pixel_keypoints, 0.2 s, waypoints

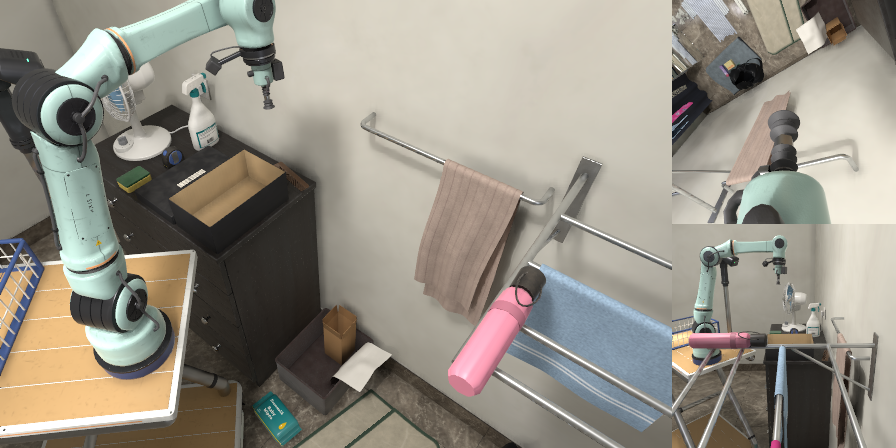R -141 -246 997, 10 79 60, -49 -48 72, 40. Camera 1068, -1 -70 -72

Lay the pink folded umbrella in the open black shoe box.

R442250472461343471447332471
